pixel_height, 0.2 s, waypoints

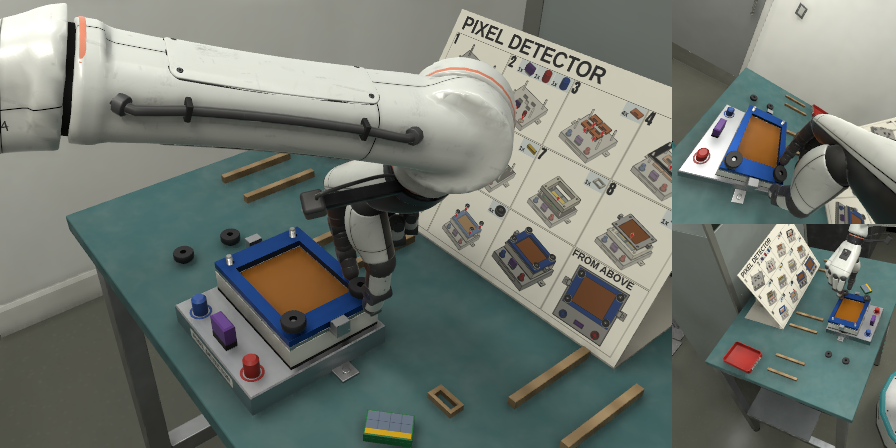R 19 518 601, 0 100 0, -35 0 94, 21, tips 21 37 177, 22 97 178, 9 62 103, -14 58 92, -30 56 84. Base. Camera 611, -1 59 81, 100 2 0

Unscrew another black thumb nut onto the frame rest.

R360281092500534500501t500500500i499500500m500500502r500500501l500499501 B500500500
